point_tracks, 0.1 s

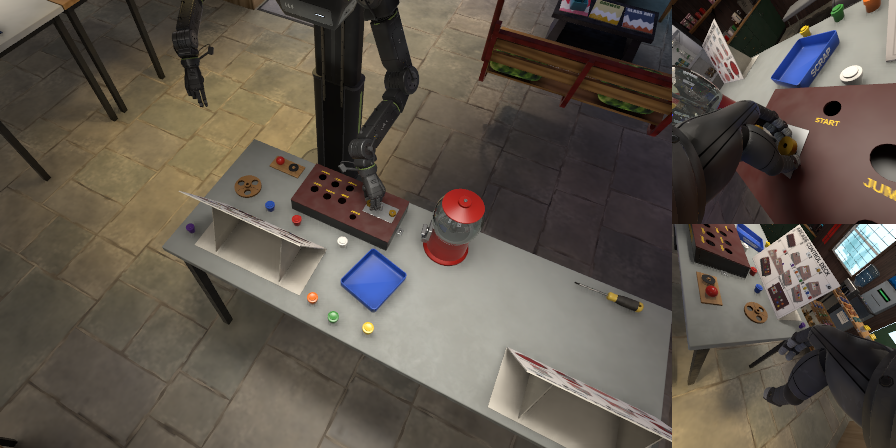R -491 -466 1572, 0 54 84, 21 83 -52, 50, tips 13 8 104, 20 71 106, 5 71 105, -8 34 56, -18 33 50. L 119 -72 1485, 1 55 84, -46 -74 49, 27, tips 13 -19 104, 20 -59 105, 5 -59 105, -8 -33 56, -18 -33 50. Base. Camera 2090, 0 -54 -84
0: (193.5, 70.2, 1.471)
1: (202.2, 91.1, 1.591)
2: (203.0, 103.7, 1.554)
3: (0.013, 0.008, 0.104)
4: (0.020, 0.071, 0.106)
5: (0.005, 0.071, 0.105)
6: (-0.008, 0.034, 0.056)
7: (-0.018, 0.033, 0.050)
10: (371.3, 180.6, 1.385)
11: (365.8, 197.5, 1.496)
12: (372.4, 207.2, 1.473)
13: (0.013, -0.019, 0.104)
14: (0.020, -0.059, 0.105)
15: (0.005, -0.059, 0.105)
16: (-0.008, -0.033, 0.056)
17: (-0.018, -0.033, 0.050)
base: (0.000, 0.000, 0.000)

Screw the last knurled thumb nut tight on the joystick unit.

0: (193.4, 70.3, 1.471)
1: (202.1, 91.1, 1.591)
2: (202.9, 103.9, 1.554)
3: (0.013, 0.007, 0.105)
5: (0.005, 0.070, 0.105)
10: (371.4, 180.9, 1.385)
11: (366.9, 198.5, 1.495)
12: (371.3, 206.6, 1.475)
13: (0.013, -0.024, 0.104)
14: (0.020, -0.054, 0.105)
15: (0.005, -0.055, 0.105)
16: (-0.008, -0.033, 0.055)
